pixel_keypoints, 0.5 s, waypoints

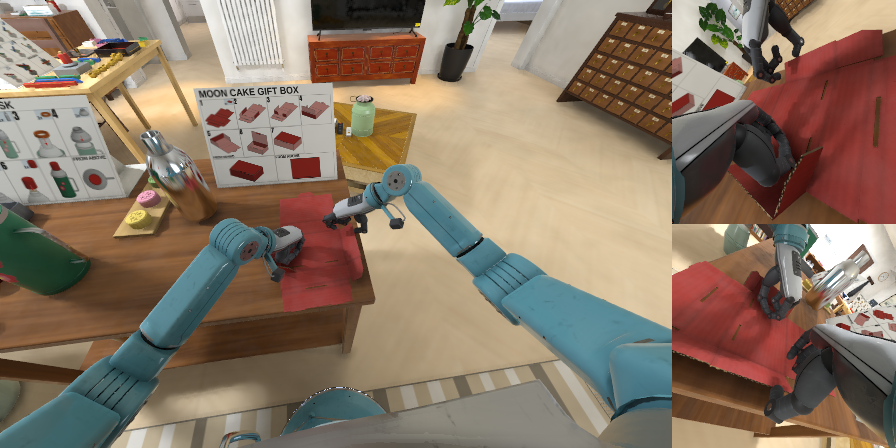R 25 20 633, -7 62 78, -99 -16 4, 30, tips 15 15 107, 16 78 108, 6 44 75. L -115 88 613, 0 62 78, -50 68 -54, 0, tips 17 -40 105, 20 -50 106, 6 -45 63. Base. Camera 1286, 0 -64 -77

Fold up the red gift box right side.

R497463478502510481487507480t504503498i500500500m500499500 L450510509456554507460545507t503483489i503515489m500500500 B500500500
